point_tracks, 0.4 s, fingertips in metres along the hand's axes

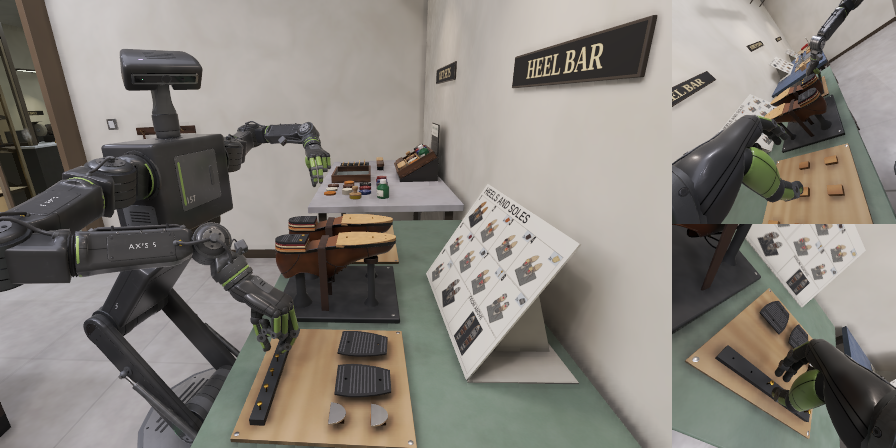R -115 226 674, 3 99 14, 100 -1 -10, 14, tips 15 32 125, 24 61 125, 6 62 126, -10 41 66, -22 39 60. L -68 -146 1224, 13 99 -1, -22 4 97, 67, tips 15 -6 124, 24 -88 126, 7 -87 126, -10 -41 66, -22 -39 59. Base. Camera 1285, -4 -95 -32
0: (270.4, 281.3, 0.658)
1: (264.7, 342.9, 0.676)
2: (282.6, 343.2, 0.672)
3 thumb: (0.015, 0.032, 0.125)
4 index: (0.024, 0.061, 0.125)
5 middle: (0.006, 0.062, 0.126)
6 ring: (-0.010, 0.041, 0.066)
7 little: (-0.022, 0.039, 0.060)
10: (310.6, 145.6, 1.225)
11: (313.0, 182.3, 1.266)
12: (317.3, 178.3, 1.182)
13 thumb: (0.015, -0.006, 0.124)
14 index: (0.024, -0.088, 0.126)
15 middle: (0.007, -0.087, 0.126)
16 ring: (-0.010, -0.041, 0.066)
17 little: (-0.022, -0.039, 0.059)
base: (0.000, 0.000, 0.000)

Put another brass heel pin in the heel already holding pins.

0: (271.4, 283.6, 0.660)
1: (265.6, 344.9, 0.678)
2: (283.6, 345.3, 0.675)
4 index: (0.024, 0.062, 0.125)
6 ring: (-0.010, 0.041, 0.065)
7 little: (-0.022, 0.039, 0.059)
10: (310.6, 145.7, 1.226)
11: (313.0, 182.3, 1.266)
12: (317.3, 178.4, 1.182)
13 thumb: (0.015, -0.007, 0.124)
15 middle: (0.007, -0.088, 0.126)
17 little: (-0.021, -0.040, 0.059)
